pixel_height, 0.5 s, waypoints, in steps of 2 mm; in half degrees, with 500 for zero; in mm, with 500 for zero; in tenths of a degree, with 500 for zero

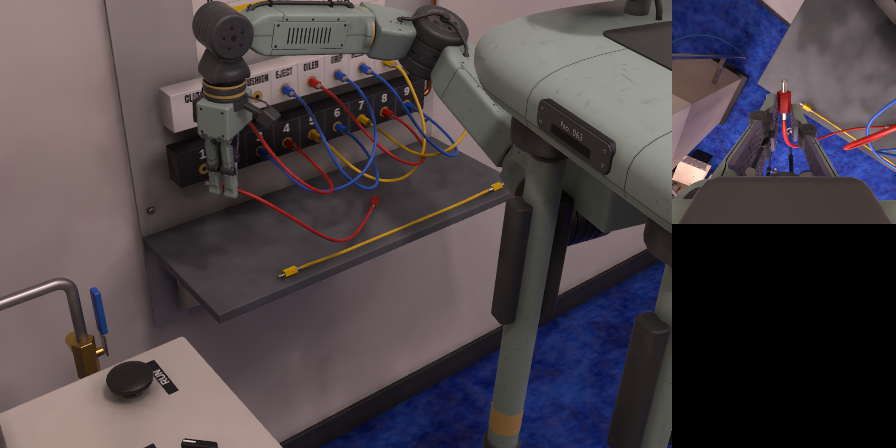R -175 631 1142, -5 100 1, 35 1 94, 14. Base. Camera 1637, 0 53 85, 100 1 0

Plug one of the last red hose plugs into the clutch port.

R220125522500558499486 B500500500
